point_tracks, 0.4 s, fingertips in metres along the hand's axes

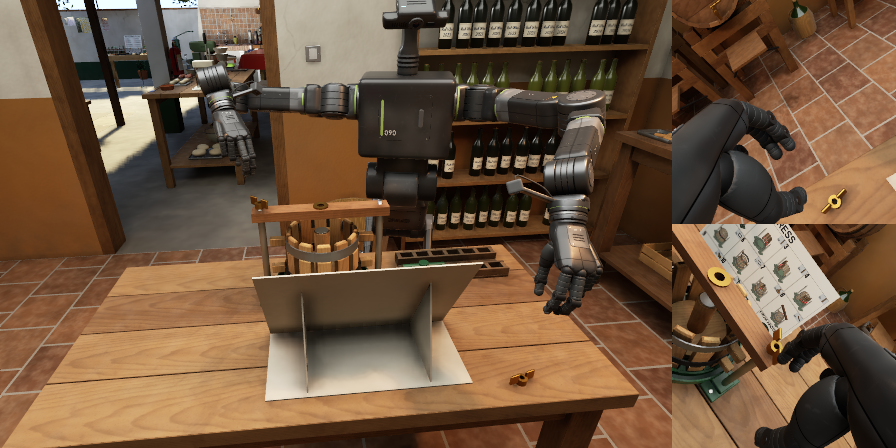R -234 -146 1008, 1 89 45, 50 39 -77, 66, tips 15 6 124, 23 87 126, 6 87 125, -10 40 66, -22 39 59. L 377 133 716, -16 88 44, -1 -45 89, 36, tips 15 -21 124, 24 -73 126, 6 -72 125, -10 -40 66, -21 -39 60. Base. Camera 664, -2 -89 -45
0: (236.0, 116.7, 0.953)
1: (236.8, 160.4, 1.041)
2: (247.8, 169.7, 0.974)
3 thumb: (0.015, 0.006, 0.124)
4 index: (0.023, 0.087, 0.126)
5 middle: (0.006, 0.087, 0.125)
6 ring: (-0.010, 0.040, 0.066)
7 little: (-0.022, 0.039, 0.059)
10: (573.8, 239.0, 0.663)
11: (538.2, 287.7, 0.741)
12: (553.5, 307.0, 0.691)
13 thumb: (0.015, -0.021, 0.124)
14 index: (0.024, -0.073, 0.126)
15 middle: (0.006, -0.072, 0.125)
16 ring: (-0.010, -0.040, 0.066)
17 little: (-0.021, -0.039, 0.060)
base: (0.000, 0.000, 0.000)

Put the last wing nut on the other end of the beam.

0: (236.0, 116.6, 0.953)
1: (236.7, 160.3, 1.041)
2: (247.6, 169.6, 0.974)
4 index: (0.024, 0.088, 0.125)
5 middle: (0.007, 0.088, 0.125)
6 ring: (-0.010, 0.041, 0.066)
7 little: (-0.021, 0.039, 0.059)
10: (558.9, 290.8, 0.712)
11: (527.0, 331.4, 0.790)
12: (540.5, 352.4, 0.739)
16 ring: (-0.010, -0.040, 0.065)
